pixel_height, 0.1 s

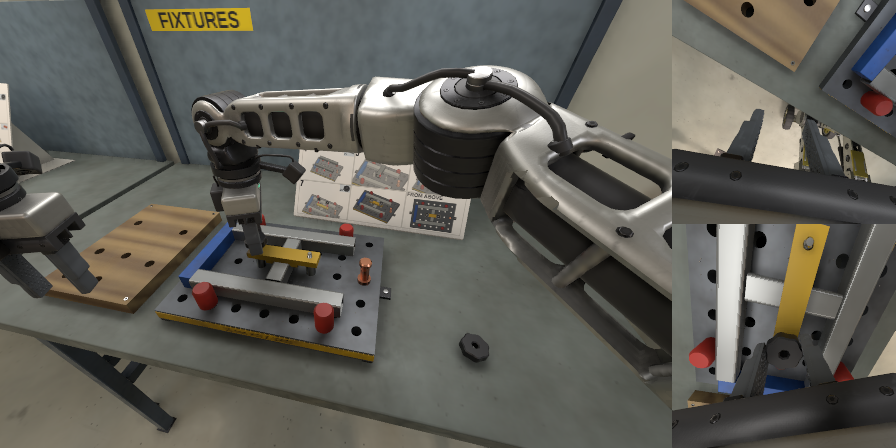R -145 300 348, 0 100 0, 24 0 -97, 37. L -354 260 214, 0 100 0, 99 0 12, 46. Base. Head -6 37. Camera 392, 0 61 80, 100 0 0

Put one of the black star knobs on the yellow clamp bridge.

R254239092500554500487 L061283132 B500500500
